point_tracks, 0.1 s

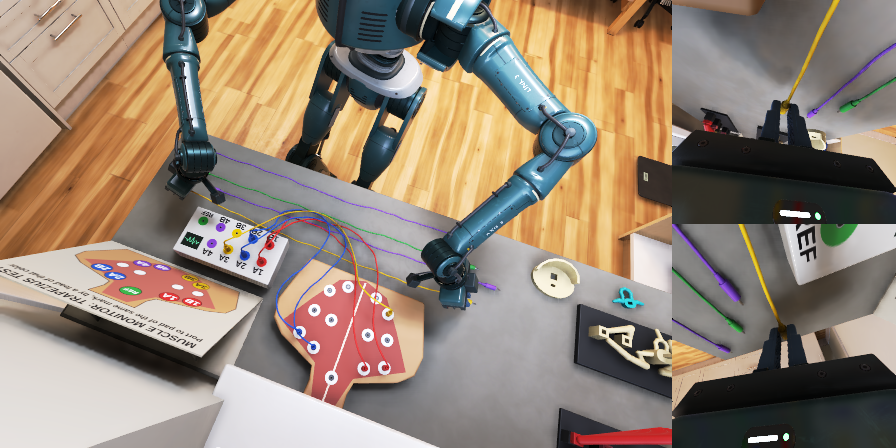R -391 -96 871, -51 20 84, -42 79 -45, 11. L 309 179 812, 49 54 69, 28 -84 46, 12. Base. Camera 1632, 6 -39 -92
0: (190.2, 170.2, 0.771)
1: (186.9, 181.2, 0.878)
2: (179.4, 190.0, 0.864)
10: (451.3, 276.0, 0.730)
11: (464.6, 291.4, 0.820)
12: (463.2, 303.9, 0.805)
base: (0.000, 0.000, 0.000)

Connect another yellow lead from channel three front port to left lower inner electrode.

0: (182.7, 159.3, 0.738)
1: (184.3, 178.2, 0.847)
2: (178.6, 183.6, 0.837)
10: (456.8, 272.6, 0.704)
11: (462.6, 290.7, 0.799)
12: (462.6, 298.9, 0.789)
